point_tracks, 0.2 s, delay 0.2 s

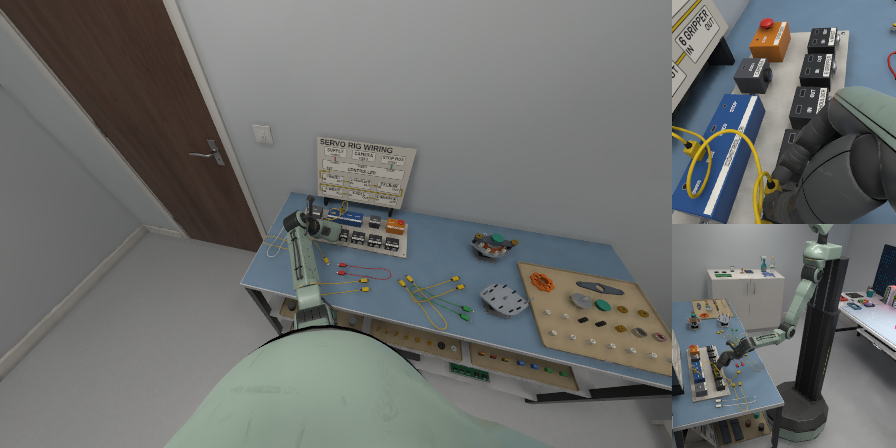R -26 8 1008, -5 -7 100, 93 37 7, 1, tips 20 42 149, 23 71 150, 8 54 76, -14 51 68. Base. Head -8 50. Camera 854, 0 -65 -76
0: (329.9, 227.1, 0.888)
1: (327.1, 224.0, 1.007)
2: (331.5, 225.7, 1.008)
3: (0.020, 0.042, 0.149)
4: (0.023, 0.071, 0.150)
5: (0.008, 0.054, 0.076)
6: (-0.014, 0.051, 0.068)
base: (0.000, 0.000, 0.000)
head: (-0.133, 0.869)

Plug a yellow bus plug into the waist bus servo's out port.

0: (330.0, 227.1, 0.889)
1: (328.0, 224.4, 1.008)
2: (332.2, 225.9, 1.009)
3: (0.024, 0.062, 0.142)
4: (0.025, 0.052, 0.143)
5: (0.008, 0.053, 0.076)
head: (-0.131, 0.869)
